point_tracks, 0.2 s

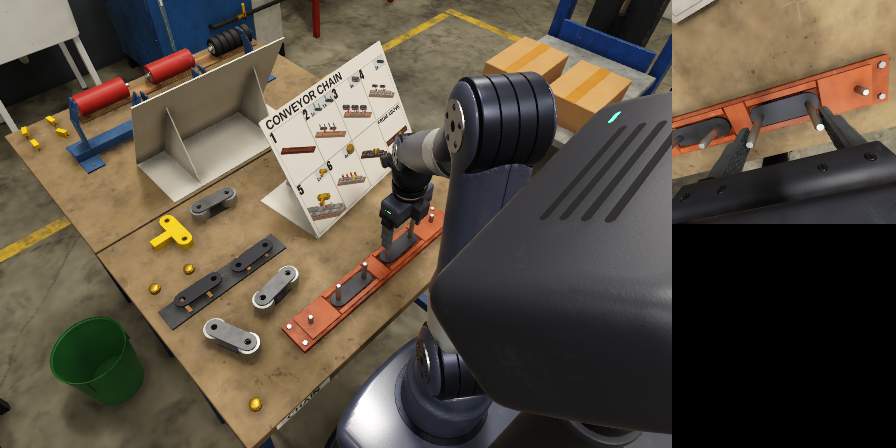R 142 15 999, 0 64 77, 72 -54 44, 86. Base. Camera 858, 0 -64 -77
0: (407.3, 191.4, 0.906)
1: (384.2, 243.5, 0.975)
2: (416.5, 216.7, 1.022)
base: (0.000, 0.000, 0.000)

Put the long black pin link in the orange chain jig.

0: (407.0, 193.5, 0.910)
1: (385.4, 244.0, 0.981)
2: (414.7, 219.6, 1.024)
